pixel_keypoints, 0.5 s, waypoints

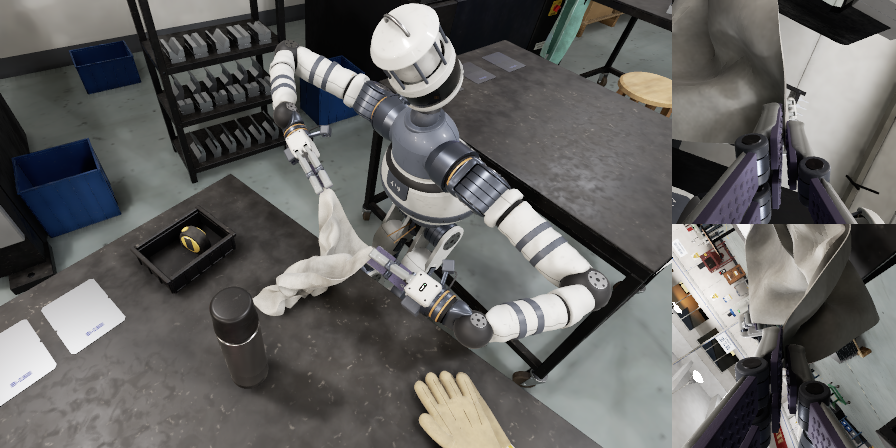R -32 -94 992, 43 83 -35, 31 23 92, 2. L 87 70 853, -72 -54 44, -25 -39 -88, 2. Camera 1683, 4 -67 -74

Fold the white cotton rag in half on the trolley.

R460333447480394462483395455 L619561446567508448570508442
